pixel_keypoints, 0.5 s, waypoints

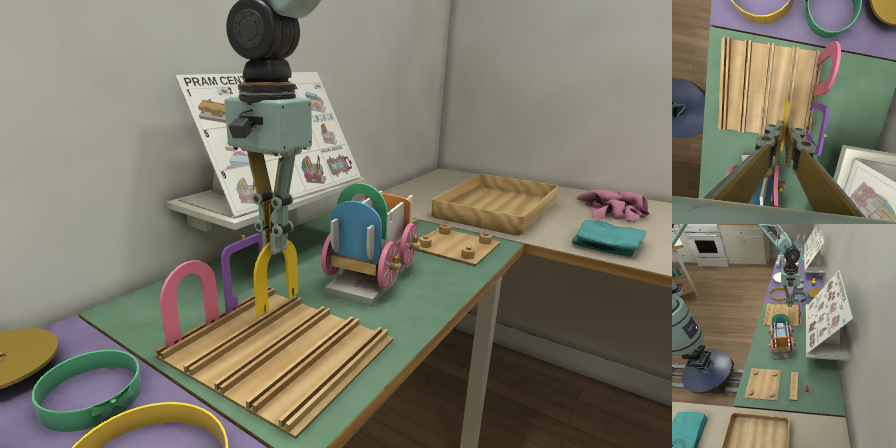R -108 26 795, 0 94 34, -82 -19 54, 5. Base. Camera 462, 0 -94 -34

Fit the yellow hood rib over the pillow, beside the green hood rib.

R483370459490478458483476460
